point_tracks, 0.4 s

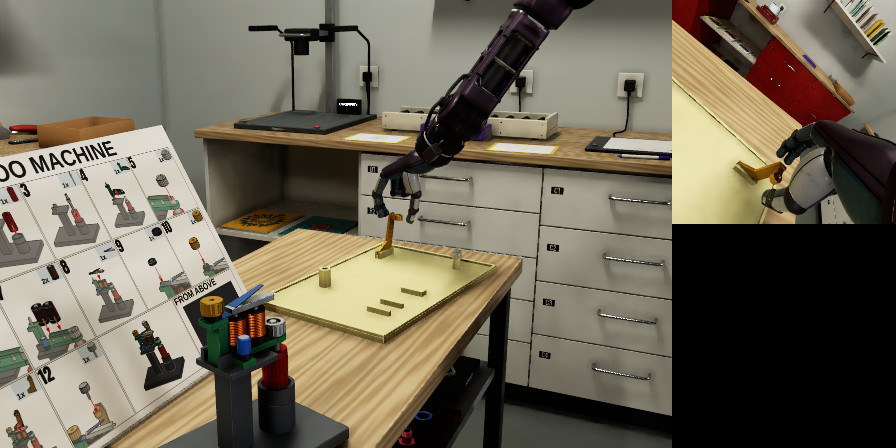R 102 -18 1257, -4 95 31, -82 -21 53, 38, tips 12 14 105, 20 65 105, 6 65 106, -8 34 55, -18 33 50. Base. Camera 402, 0 -96 -27
0: (400.8, 142.3, 1.220)
1: (410.9, 216.1, 1.242)
2: (381.0, 209.0, 1.273)
3: (0.012, 0.014, 0.105)
4: (0.020, 0.065, 0.105)
5: (0.006, 0.065, 0.106)
6: (-0.008, 0.034, 0.055)
7: (-0.018, 0.033, 0.050)
base: (0.000, 0.000, 0.000)

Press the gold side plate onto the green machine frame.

0: (400.7, 142.3, 1.219)
1: (406.9, 215.2, 1.246)
2: (384.7, 209.9, 1.269)
3: (0.012, 0.022, 0.104)
4: (0.020, 0.058, 0.105)
5: (0.006, 0.057, 0.105)
6: (-0.008, 0.033, 0.055)
7: (-0.017, 0.033, 0.050)
